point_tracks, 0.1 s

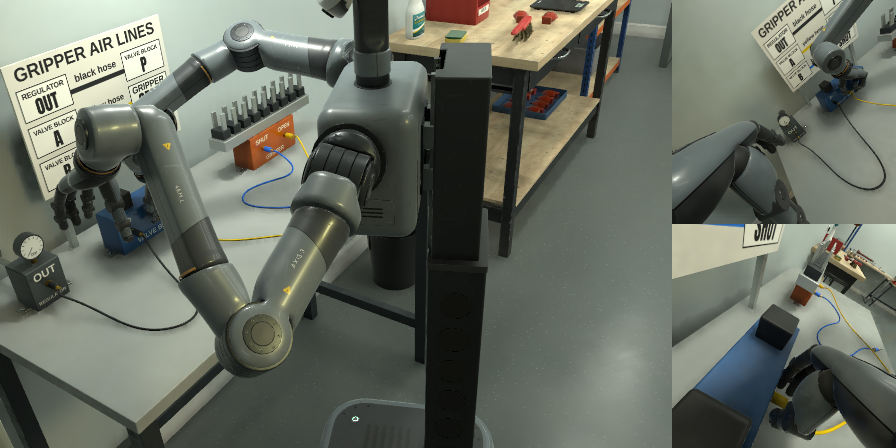R -410 -23 1547, -18 88 45, 58 -27 77, 26, tips 16 25 123, 25 68 124, 6 68 124, -13 40 66. L -382 1 1076, 6 85 53, 81 27 -52, 96, tips 17 13 122, 29 -106 123, 6 -107 125, -18 -107 121. Base. Camera 1687, -6 -85 -53
0: (164.6, 166.9, 1.494)
1: (153.3, 216.0, 1.529)
2: (168.8, 210.9, 1.565)
3: (0.016, 0.025, 0.123)
4: (0.025, 0.068, 0.124)
5: (0.006, 0.068, 0.124)
6: (-0.013, 0.040, 0.066)
10: (83.2, 157.4, 1.013)
11: (125.0, 233.1, 1.046)
12: (80.7, 214.1, 1.106)
13: (0.017, 0.013, 0.122)
14: (0.029, -0.106, 0.123)
15: (0.006, -0.107, 0.125)
16: (-0.018, -0.107, 0.121)
base: (0.000, 0.000, 0.000)

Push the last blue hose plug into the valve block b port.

0: (165.0, 165.0, 1.491)
1: (153.6, 214.3, 1.526)
2: (169.2, 209.2, 1.562)
3: (0.017, 0.025, 0.123)
4: (0.026, 0.069, 0.125)
